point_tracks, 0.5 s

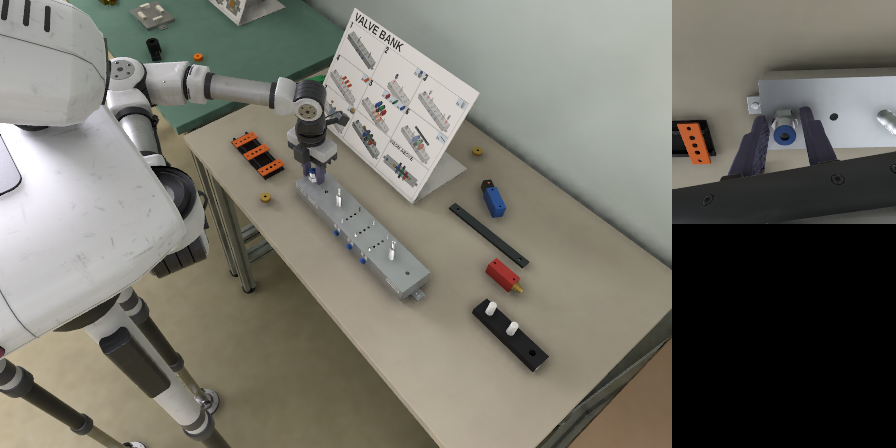R -53 -119 1184, 0 60 80, 76 52 -39, 33. Base. Camera 937, 0 -60 -80
0: (310.7, 136.9, 1.088)
1: (304.8, 168.4, 1.195)
2: (320.9, 179.0, 1.174)
base: (0.000, 0.000, 0.000)

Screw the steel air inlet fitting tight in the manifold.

0: (310.9, 137.0, 1.088)
1: (302.7, 176.6, 1.179)
2: (323.3, 170.8, 1.190)
